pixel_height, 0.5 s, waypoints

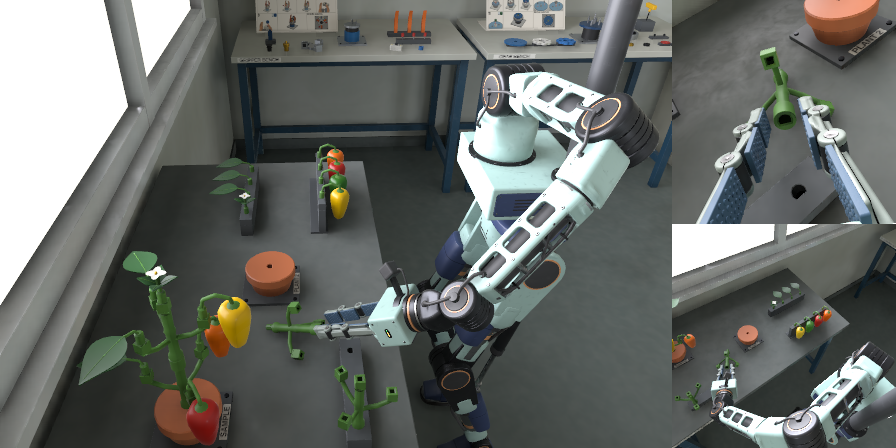R -6 745 732, -76 52 38, 44 0 90, 31. Base. Camera 821, 0 58 82, 100 0 0

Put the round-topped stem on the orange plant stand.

R317325059499499500500 B500500500
